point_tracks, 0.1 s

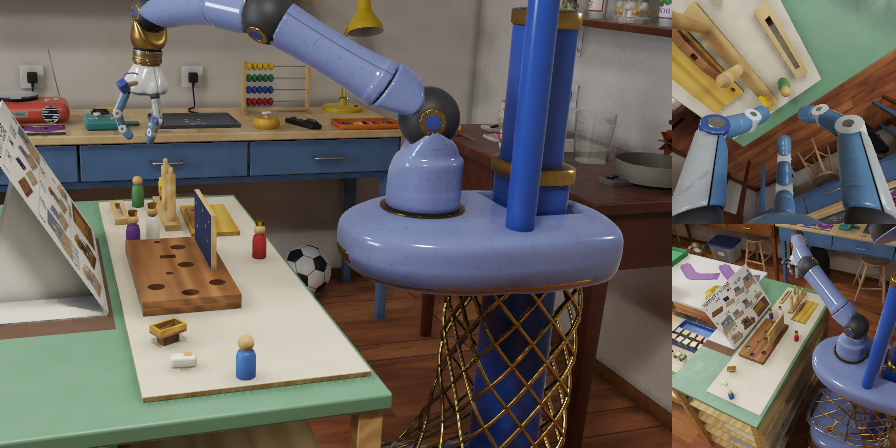R -407 -190 1777, -13 93 34, -67 -34 66, 38, tips 0 -27 146, 23 14 146, -23 14 147. Base. Camera 521, 4 -96 -29
0: (145.2, 76.6, 1.736)
1: (149.2, 136.6, 1.757)
2: (134.9, 129.3, 1.796)
3: (0.000, -0.027, 0.146)
4: (0.023, 0.014, 0.146)
5: (-0.023, 0.014, 0.147)
base: (0.000, 0.000, 0.000)

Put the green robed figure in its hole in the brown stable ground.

0: (145.5, 76.3, 1.735)
1: (149.4, 136.3, 1.756)
2: (135.1, 128.9, 1.795)
3: (0.000, -0.027, 0.147)
4: (0.022, 0.013, 0.147)
base: (0.010, -0.011, 0.000)
